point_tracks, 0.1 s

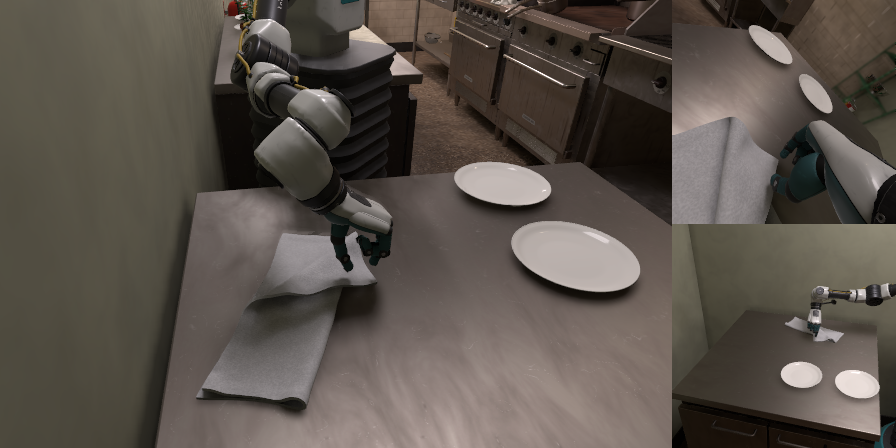R 39 57 727, 2 86 51, 95 -18 27, 15, tips 15 26 124, 15 68 125, 6 44 74, -10 40 66, -21 39 60. Camera 487, 0 -84 -54
0: (361.1, 190.6, 0.666)
1: (349.8, 261.8, 0.723)
2: (370.5, 257.4, 0.732)
3: (0.015, 0.026, 0.124)
4: (0.015, 0.068, 0.125)
5: (0.006, 0.044, 0.074)
6: (-0.010, 0.040, 0.066)
7: (-0.021, 0.039, 0.060)

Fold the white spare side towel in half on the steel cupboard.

0: (361.2, 197.2, 0.669)
1: (349.8, 267.6, 0.725)
2: (370.6, 263.1, 0.735)
3: (0.015, 0.027, 0.124)
6: (-0.010, 0.040, 0.065)
7: (-0.021, 0.039, 0.059)
